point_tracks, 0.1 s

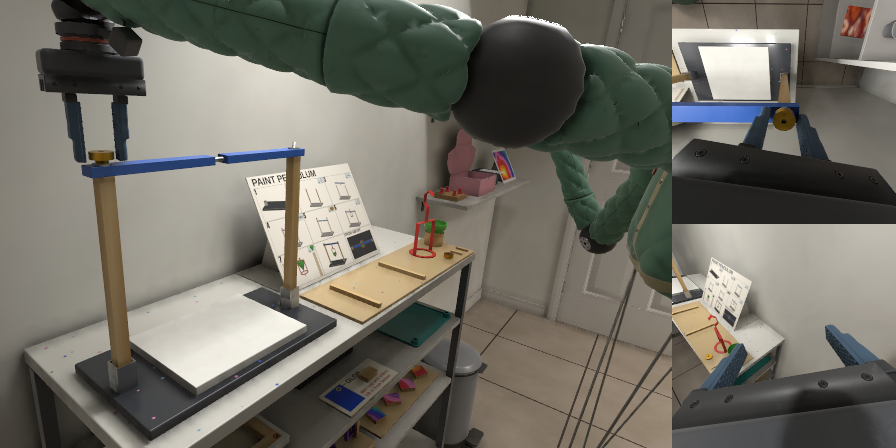R 544 -355 1509, -96 28 7, -13 -61 78, 110. L -308 -95 565, -6 96 29, -77 14 -63, 38. Base. Camera 465, 6 -96 -28
0: (524.0, 111.4, 1.501)
1: (498.0, 130.0, 1.459)
2: (482.8, 113.9, 1.560)
10: (90.3, 52.9, 0.530)
11: (74.9, 151.7, 0.546)
12: (123.7, 150.0, 0.583)
base: (0.000, 0.000, 0.000)

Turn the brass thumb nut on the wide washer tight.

0: (523.9, 111.5, 1.501)
1: (497.9, 129.9, 1.459)
2: (482.8, 113.9, 1.560)
10: (90.0, 53.0, 0.530)
11: (84.5, 151.4, 0.554)
12: (114.7, 150.4, 0.576)
